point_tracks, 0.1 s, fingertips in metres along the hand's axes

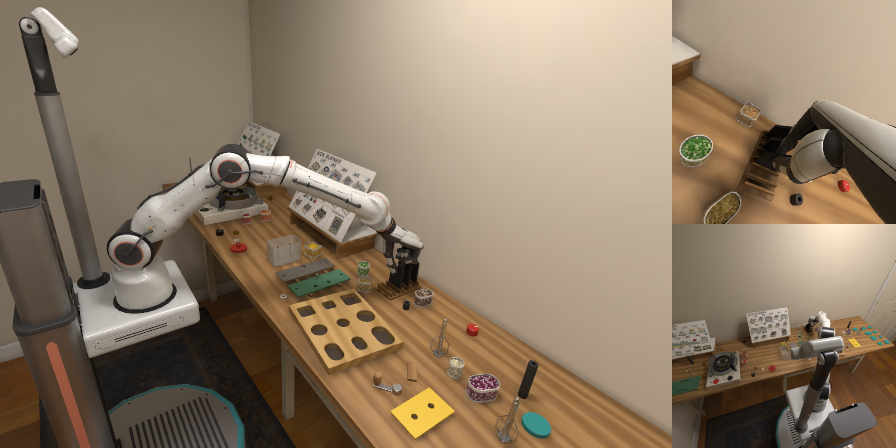R 210 152 1287, -2 90 43, 88 -19 44, 0, tips 22 54 177, 23 77 178, 9 62 92, -14 58 81, -31 58 74. Base. Camera 748, 5 -91 -41
0: (399.4, 236.3, 1.236)
1: (394.0, 268.1, 1.283)
2: (398.6, 266.6, 1.291)
3 thumb: (0.022, 0.054, 0.177)
4 index: (0.023, 0.077, 0.178)
5 middle: (0.009, 0.062, 0.092)
6 ring: (-0.014, 0.058, 0.081)
7 little: (-0.031, 0.058, 0.074)
base: (0.000, 0.000, 0.000)

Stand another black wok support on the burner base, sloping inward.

0: (399.5, 236.1, 1.235)
1: (394.0, 267.8, 1.282)
2: (398.7, 266.4, 1.291)
3 thumb: (0.024, 0.072, 0.171)
4 index: (0.026, 0.059, 0.172)
5 middle: (0.009, 0.064, 0.089)
6 ring: (-0.015, 0.060, 0.080)
7 little: (-0.031, 0.059, 0.072)
